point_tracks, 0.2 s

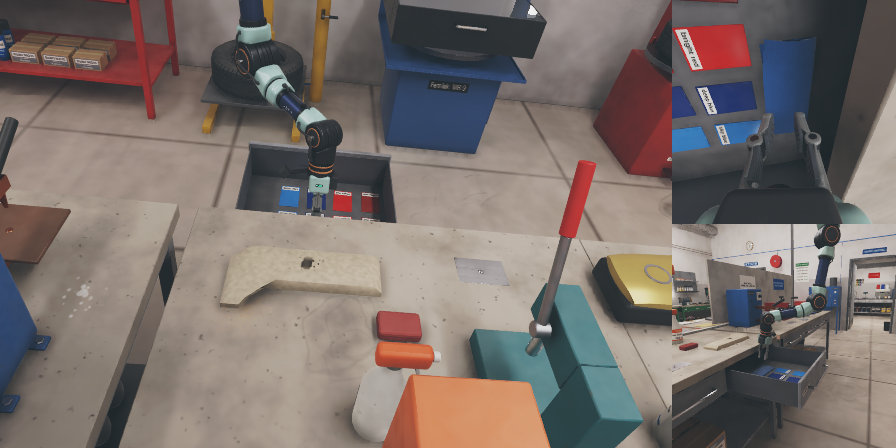R -55 -24 1354, -11 84 52, 1 53 -85, 26. Base. Camera 1001, 11 -74 -66
0: (318.8, 174.9, 1.291)
1: (315.1, 209.9, 1.373)
2: (314.6, 218.6, 1.334)
base: (0.000, 0.000, 0.000)

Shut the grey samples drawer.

0: (319.3, 173.4, 1.291)
1: (315.4, 208.5, 1.373)
2: (315.0, 217.2, 1.334)
